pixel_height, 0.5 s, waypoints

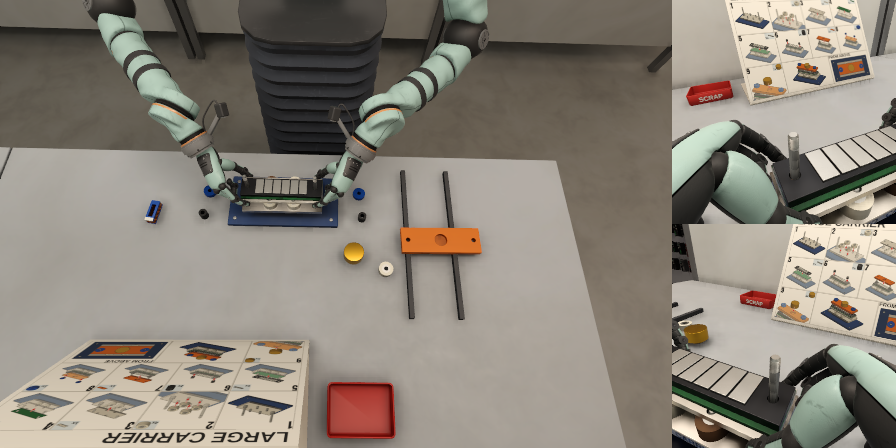R -169 731 387, 65 76 -1, -1 -1 -100, 35, tips 13 6 105, 13 70 105, 5 37 60. L -21 731 385, -65 76 0, 1 0 100, 35, tips 13 -6 105, 13 -70 106, 5 -37 58. Base. Camera 792, 2 92 39, 100 -3 0

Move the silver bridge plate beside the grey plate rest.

R245187069501501500485t502528495i503472494m500500494 L316189069500501499485t502472495i502527494m500499495 B500500500
